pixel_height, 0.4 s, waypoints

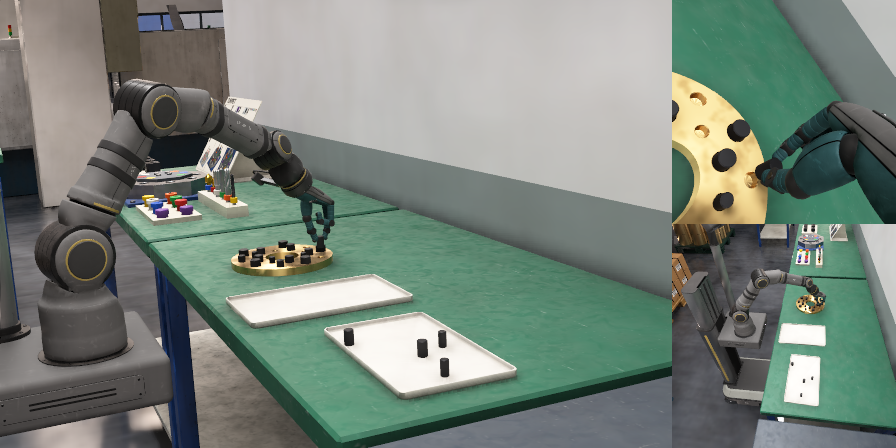R -55 382 1752, 0 100 1, 82 -1 57, 3, tips 12 29 105, 13 52 106, 6 37 55. Base. Camera 441, -1 20 98, 100 5 0

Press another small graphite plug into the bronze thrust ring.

R319235058500500500497t501508497i501492498m500500500
